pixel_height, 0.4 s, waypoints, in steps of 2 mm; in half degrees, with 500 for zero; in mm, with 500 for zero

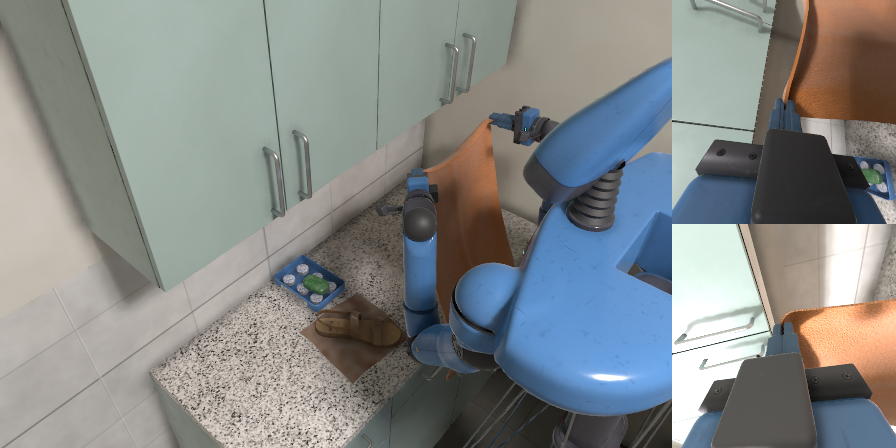R 431 850 1419, -73 14 67, 10 99 -9, 3. L 182 848 1155, 10 12 99, 10 99 -13, 3. Camera 2271, -2 66 75, 100 3 0

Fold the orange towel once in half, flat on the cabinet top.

R467119693510506510498 L391174693509473506497
